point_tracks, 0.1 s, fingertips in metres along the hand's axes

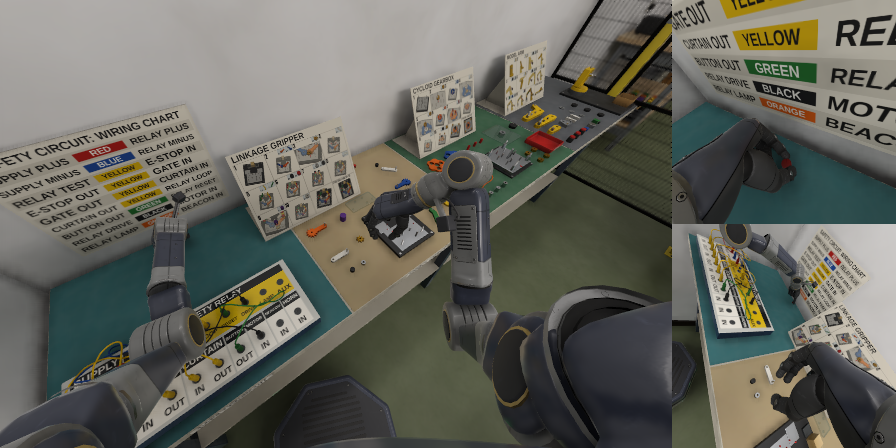R 118 25 599, -1 62 78, -97 -18 14, 23, tips 15 28 125, 23 66 126, 6 66 125, -10 40 66, -21 39 59. L -528 41 835, 4 23 97, 100 7 -5, 3, tips 16 -33 125, 16 -59 126, 6 -44 66, -10 -42 58, -21 -41 53. Base. Head -11 52. Camera 708, 0 -62 -78
0: (392.2, 199.0, 0.505)
1: (391.8, 234.7, 0.596)
2: (374.2, 231.5, 0.602)
3 thumb: (0.015, 0.028, 0.125)
4 index: (0.023, 0.066, 0.126)
5 middle: (0.006, 0.066, 0.125)
6 ring: (-0.010, 0.040, 0.066)
7 little: (-0.021, 0.039, 0.059)
10: (154.7, 227.7, 0.718)
11: (184.4, 235.3, 0.834)
12: (177.9, 234.8, 0.835)
13 thumb: (0.016, -0.033, 0.125)
14 index: (0.016, -0.059, 0.126)
15 middle: (0.006, -0.044, 0.066)
16 ring: (-0.010, -0.042, 0.058)
17 little: (-0.021, -0.041, 0.053)
base: (0.000, 0.000, 0.000)
head: (-0.192, 0.899)

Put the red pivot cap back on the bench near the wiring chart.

0: (392.1, 198.9, 0.506)
1: (391.8, 234.7, 0.597)
2: (374.1, 231.4, 0.603)
3 thumb: (0.015, 0.028, 0.124)
4 index: (0.024, 0.066, 0.125)
7 little: (-0.022, 0.040, 0.059)
10: (154.9, 227.7, 0.719)
11: (184.1, 235.3, 0.835)
12: (178.5, 234.9, 0.836)
13 thumb: (0.017, -0.039, 0.124)
14 index: (0.017, -0.053, 0.124)
15 middle: (0.006, -0.044, 0.067)
16 ring: (-0.010, -0.042, 0.060)
head: (-0.190, 0.898)
